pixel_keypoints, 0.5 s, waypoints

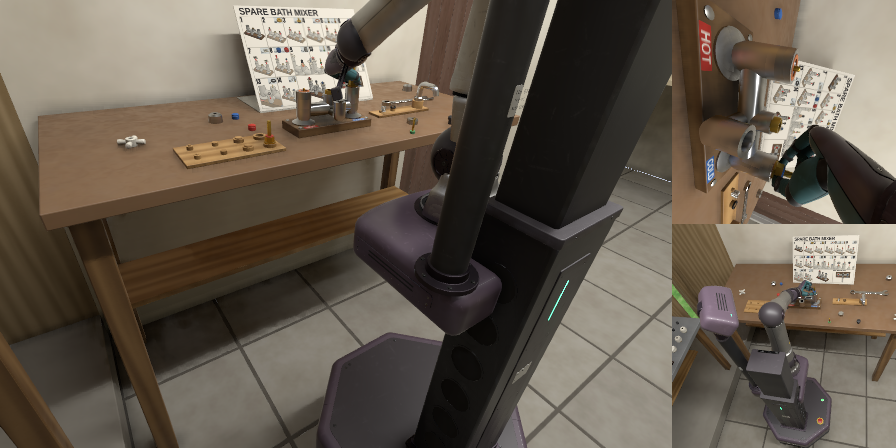R 42 -378 972, 48 7 87, -81 -35 47, 5, tips 15 32 124, 16 60 125, 6 44 65, -10 41 58, -22 40 52. Base. Camera 1151, 5 -84 -53

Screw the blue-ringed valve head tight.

R481250527516287502512284502t504526489i505477490m500501498r499503498l500501499 B500500500
